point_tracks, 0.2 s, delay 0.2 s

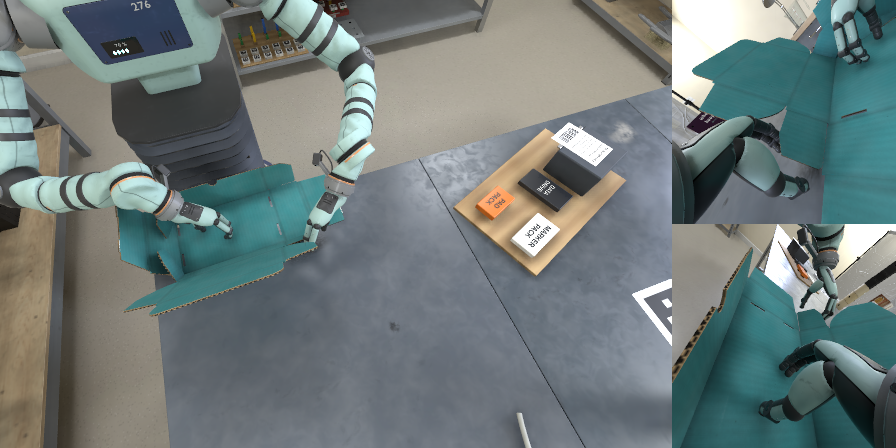R -280 15 799, 2 48 88, 99 14 -9, 47, tips 13 10 104, 17 69 105, 4 69 105. L -41 27 770, -11 66 74, 45 -64 63, 47, tips 13 -9 104, 18 -69 105, 4 -69 105. Base. Camera 1483, -2 -47 -88
0: (194.5, 202.3, 0.694)
1: (200.1, 227.6, 0.803)
2: (227.6, 231.8, 0.796)
3: (0.013, 0.010, 0.104)
4: (0.017, 0.069, 0.105)
5: (0.004, 0.069, 0.105)
10: (320.7, 196.5, 0.681)
11: (323.7, 225.5, 0.791)
12: (309.1, 245.4, 0.749)
13: (0.013, -0.009, 0.104)
14: (0.018, -0.069, 0.105)
15: (0.004, -0.069, 0.105)
base: (0.000, 0.000, 0.000)

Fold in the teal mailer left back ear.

0: (196.1, 204.3, 0.702)
1: (201.4, 229.2, 0.810)
2: (228.8, 233.3, 0.804)
3: (0.013, 0.009, 0.104)
4: (0.017, 0.070, 0.105)
10: (320.7, 196.5, 0.681)
11: (323.7, 225.4, 0.791)
12: (309.1, 245.3, 0.749)
13: (0.013, -0.010, 0.104)
15: (0.004, -0.070, 0.106)
